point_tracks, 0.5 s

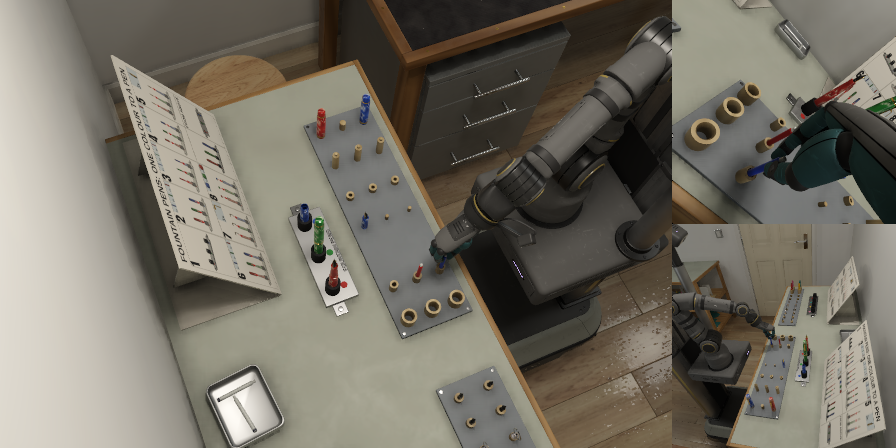R 197 59 1331, -3 42 91, -92 34 -19, 0, tips 13 32 104, 14 47 105, 5 37 56. Base. Camera 2148, 3 -43 -90
0: (456.2, 227.6, 1.223)
1: (449.3, 253.6, 1.333)
2: (439.4, 257.5, 1.329)
3: (0.013, 0.032, 0.104)
4: (0.014, 0.047, 0.105)
5: (0.005, 0.037, 0.056)
base: (0.000, 0.000, 0.000)

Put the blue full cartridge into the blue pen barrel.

0: (456.8, 216.6, 1.191)
1: (449.7, 244.2, 1.302)
2: (439.5, 248.1, 1.298)
3: (0.013, 0.036, 0.103)
4: (0.014, 0.044, 0.104)
5: (0.005, 0.037, 0.057)
